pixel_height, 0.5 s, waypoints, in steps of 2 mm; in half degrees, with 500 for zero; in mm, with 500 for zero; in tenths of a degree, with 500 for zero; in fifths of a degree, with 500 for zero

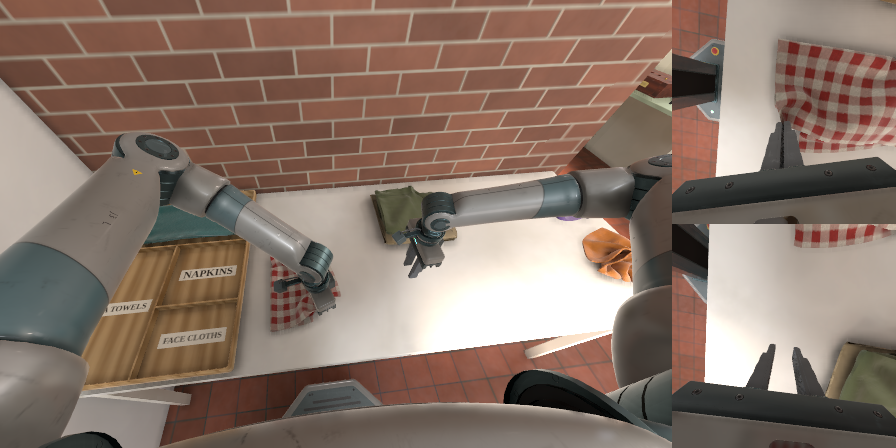R 228 660 362, 0 100 0, -15 0 99, 32. L -49 715 265, 0 100 0, -44 0 90, 2. Base. Head -7 51. Camera 1574, 0 78 63, 100 0 0

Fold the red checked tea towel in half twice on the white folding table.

R405269456 L315303439500483500499 B500500500
